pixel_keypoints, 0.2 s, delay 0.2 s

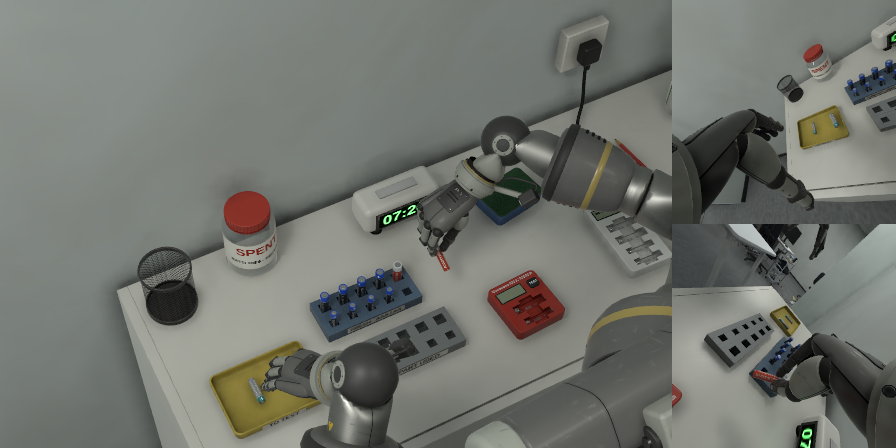R 157 36 1712, -11 62 77, -81 40 -43, 0, tips 14 30 105, 13 48 106, 6 37 57, -9 34 51, -18 34 46. L -29 219 1428, 1 61 79, 75 51 -41, 81, tips 13 10 103, 18 -89 104, 3 -89 105, -11 -90 102, -24 -88 86. Camera 1472, -1 -61 -79

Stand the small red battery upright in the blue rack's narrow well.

R623491490597538496590545497t501506498i501495498m500500500r500500500l500500500 L473680500
